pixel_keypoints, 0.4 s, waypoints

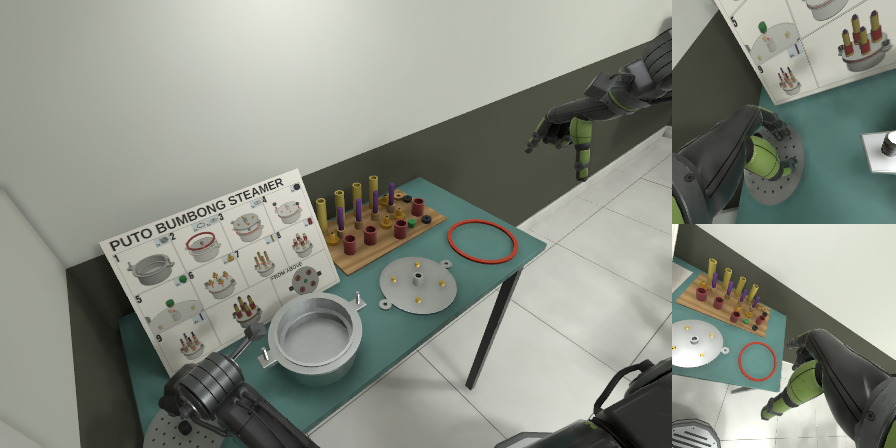R 407 -118 631, 6 78 62, -34 -57 75, 72, tips 15 -12 123, 16 105 124, 6 44 75, -10 40 67, -21 39 59. L -234 327 620, 6 78 62, 87 27 -42, 35, tips 15 -22 124, 24 -72 125, 6 -72 125, -10 -40 66, -21 -39 59. Base. Camera 1470, -6 -78 -62

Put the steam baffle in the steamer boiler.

R740307500736420504697390497t500500500i500500500m500500500r500500500l500500500 L348716497382778495359754499t500504500i500497500m500497500r500500500l500500500
